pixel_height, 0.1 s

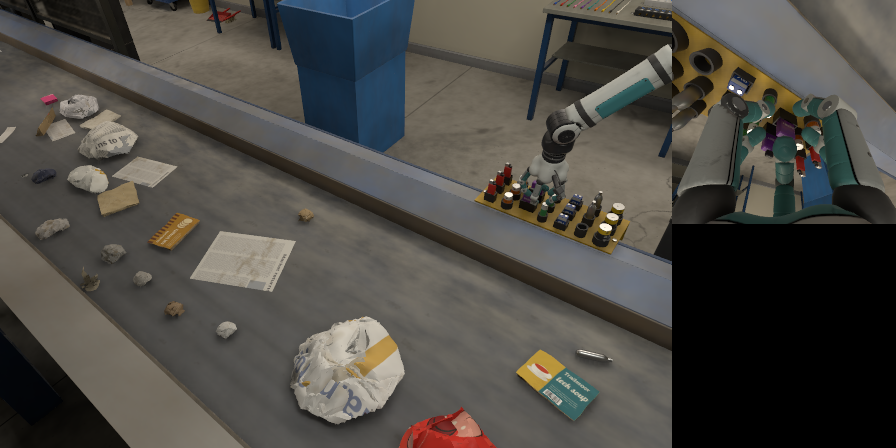R 526 939 1129, 1 99 14, -53 -12 84, 40, tips 0 -31 146, 29 -10 147, 19 26 146, 13 -17 93, -31 -10 147. Base. Camera 1189, -6 66 75, 100 8 0

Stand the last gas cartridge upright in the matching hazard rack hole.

R544203240495461499499t500500500i500500500m500500500r500500500l500500500
